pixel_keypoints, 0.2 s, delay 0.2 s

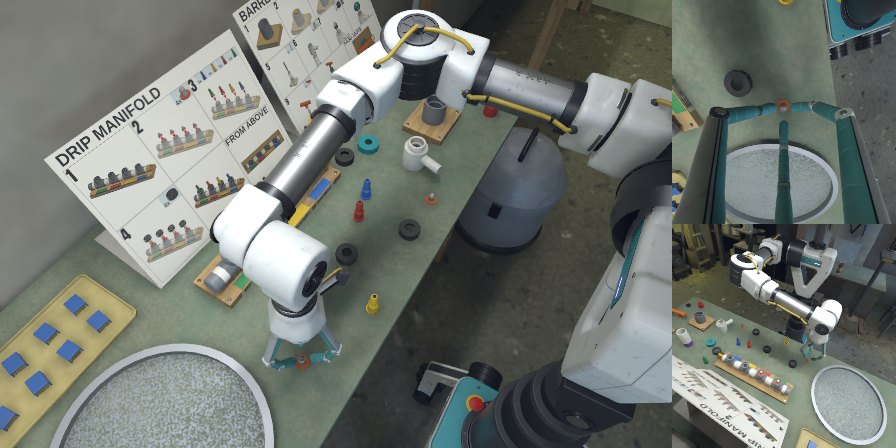R -55 212 802, -1 57 82, 18 81 -56, 25, tips 0 -19 199, 17 9 199, -17 9 199. Base. Camera 827, 1 -57 -82

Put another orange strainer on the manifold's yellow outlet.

R461651511463672512467715509t500501500i499499500m500500500 B500500500
